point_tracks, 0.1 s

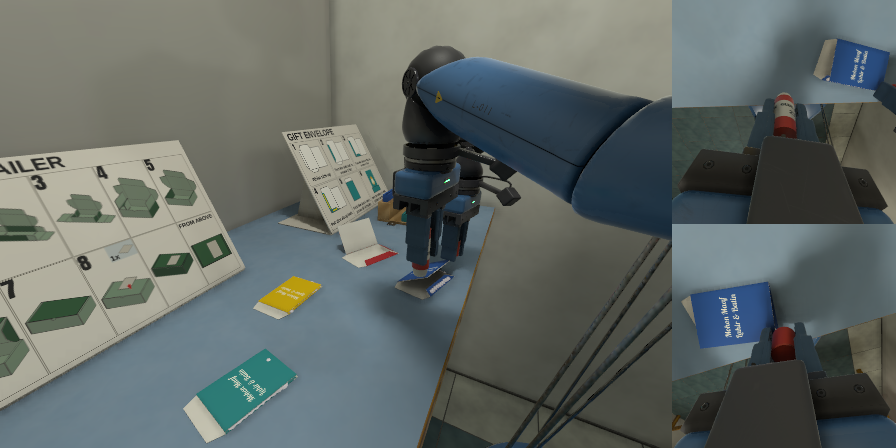R 235 55 617, -1 94 33, 67 -24 70, 26. L 127 39 446, 4 92 38, 67 -31 68, 24. Base. Camera 321, -2 -94 -35
0: (459.7, 192.2, 0.578)
1: (446.7, 253.9, 0.601)
2: (455.9, 246.9, 0.633)
10: (428.2, 167.8, 0.400)
11: (428.6, 244.1, 0.461)
12: (414.3, 255.1, 0.431)
base: (0.000, 0.000, 0.000)

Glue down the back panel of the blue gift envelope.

0: (460.5, 195.4, 0.576)
1: (450.0, 254.7, 0.610)
2: (454.0, 251.5, 0.624)
10: (428.2, 167.9, 0.400)
11: (424.8, 247.0, 0.453)
12: (418.3, 252.0, 0.439)
